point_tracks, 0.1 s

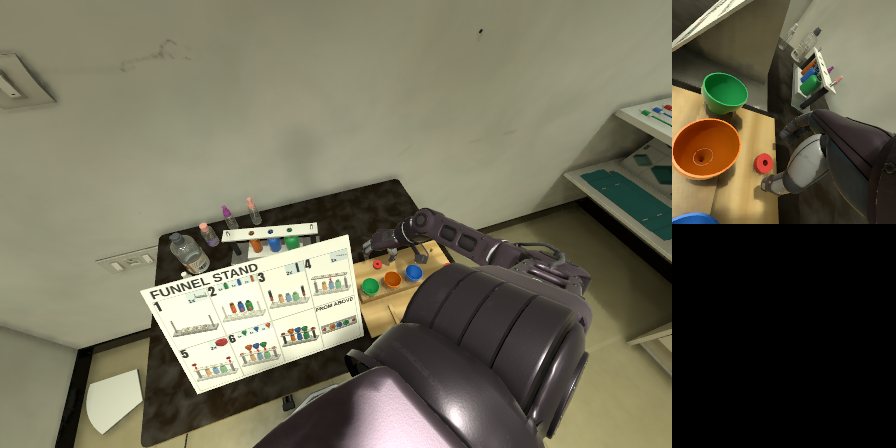R 127 98 782, 0 61 79, -98 -16 12, 56, tips 13 6 105, 19 75 105, 5 75 105, -8 34 55, -18 33 50. Base. Head -42 52. Camera 743, 0 -61 -79
0: (384.2, 232.9, 0.686)
1: (391.3, 258.8, 0.777)
2: (365.3, 254.2, 0.786)
3: (0.013, 0.006, 0.105)
4: (0.019, 0.075, 0.105)
5: (0.005, 0.075, 0.105)
6: (-0.008, 0.034, 0.055)
7: (-0.018, 0.033, 0.050)
base: (0.000, 0.000, 0.000)
head: (-0.741, 0.914)

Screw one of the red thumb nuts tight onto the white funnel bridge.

0: (382.8, 237.9, 0.705)
1: (388.1, 262.2, 0.796)
2: (366.4, 258.4, 0.805)
3: (0.013, 0.012, 0.105)
4: (0.020, 0.069, 0.105)
5: (0.005, 0.070, 0.105)
7: (-0.018, 0.032, 0.050)
head: (-0.740, 0.914)
